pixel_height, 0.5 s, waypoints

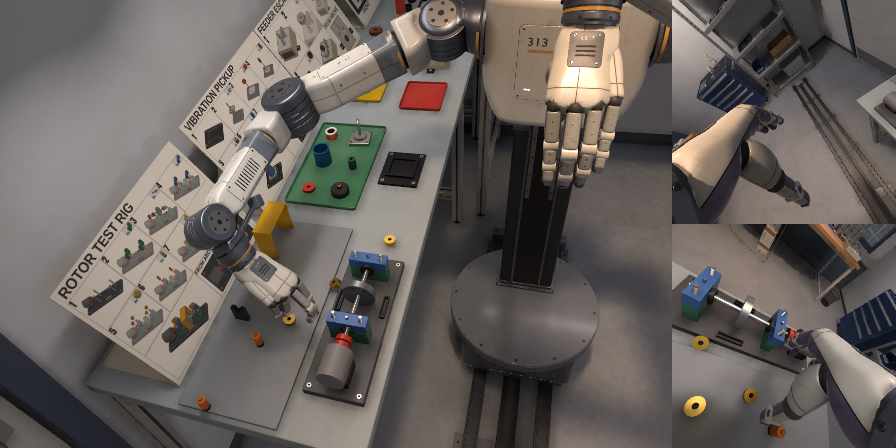R -229 849 596, 0 100 0, 87 0 -50, 91, tips 15 -6 124, 24 99 126, 6 100 126, -10 40 66, -21 39 60. L 199 462 524, 0 100 0, 30 0 95, 96, tips 15 12 123, 21 -106 124, 4 -106 125, -13 -107 122, -28 -104 102. Base. Camera 948, -12 73 68, 99 16 0

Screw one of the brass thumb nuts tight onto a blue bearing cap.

R282316048500505500501t500500500i500500500m500500500r500500500l500500500 L556143487 B500500500
